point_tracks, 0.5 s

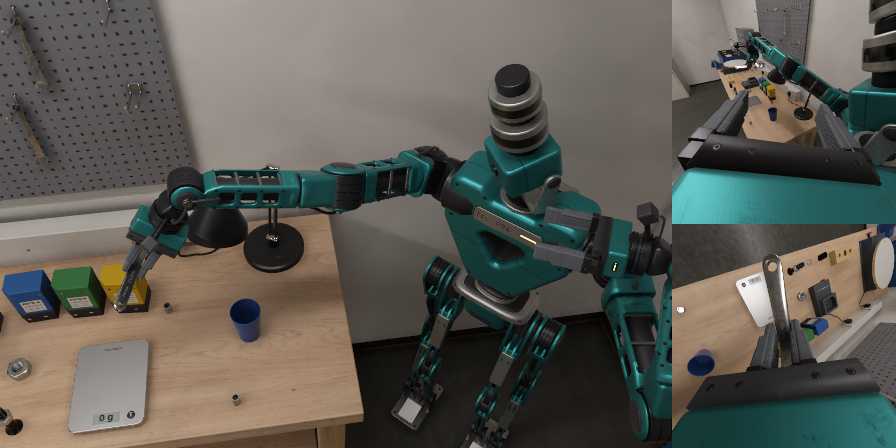R -381 80 1157, -57 68 46, -82 -43 -38, 21. L 348 15 1001, -91 -22 35, 41 -56 72, 94. Camera 1346, 0 -65 -76
0: (162.7, 222.2, 1.101)
1: (145.1, 269.3, 1.164)
2: (125.0, 260.8, 1.149)
10: (624.9, 249.1, 0.959)
11: (551.8, 212.9, 1.042)
12: (540.6, 252.5, 0.960)

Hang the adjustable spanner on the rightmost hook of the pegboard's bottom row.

0: (160.8, 160.7, 1.082)
1: (125.9, 199.7, 1.139)
2: (119.6, 190.8, 1.139)
10: (625.2, 249.0, 0.959)
11: (552.1, 212.8, 1.042)
12: (540.9, 252.4, 0.960)
